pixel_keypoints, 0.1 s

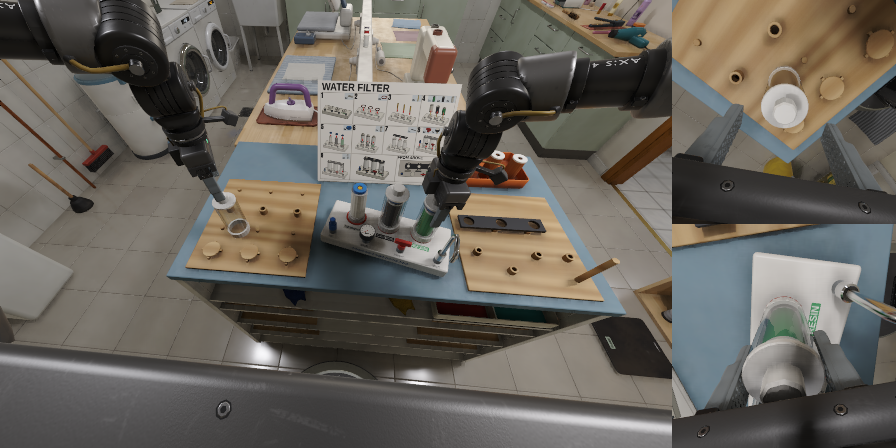R 232 -29 582, 0 59 80, 1 80 -59, 56. L -279 -94 560, 0 60 80, 42 73 -54, 77. Camera 1465, 0 -60 -80

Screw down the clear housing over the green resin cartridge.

R615423502594465496597497507 L356371501383459501377420501
